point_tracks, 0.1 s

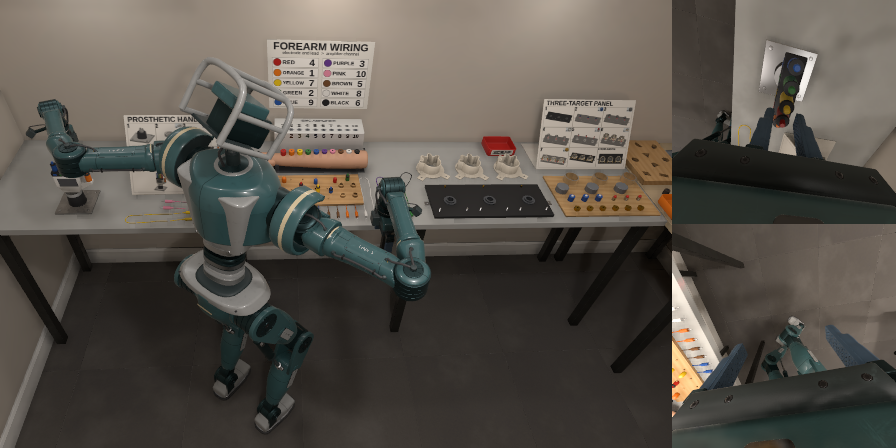R 143 48 1522, -6 71 70, 15 70 -69, 110. L -929 -219 1733, -6 71 70, -9 -71 70, 28. Base. Camera 2120, 6 -71 -71
0: (386.6, 210.2, 1.437)
1: (376.8, 223.5, 1.567)
2: (386.0, 254.2, 1.477)
10: (58.9, 132.0, 1.648)
11: (72.2, 156.5, 1.749)
12: (68.2, 164.9, 1.716)
base: (0.000, 0.000, 0.000)

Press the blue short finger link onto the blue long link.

10: (57.6, 128.6, 1.638)
11: (71.1, 153.4, 1.739)
12: (67.1, 161.9, 1.705)
